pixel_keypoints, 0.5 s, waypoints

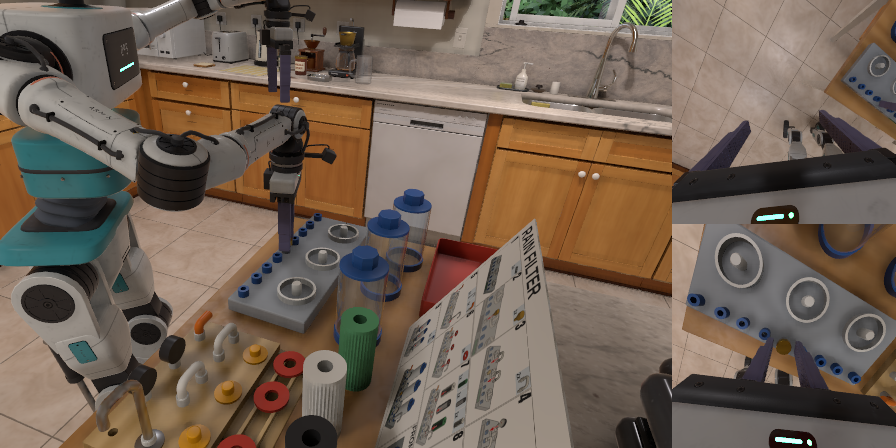R -109 34 932, -6 88 47, -4 47 -88, 39. L -158 -362 1172, -5 88 47, 35 45 -82, 128. Base. Camera 536, 5 -88 -47

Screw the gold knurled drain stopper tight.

R450447500441514491459530509 L441233500 B500500500
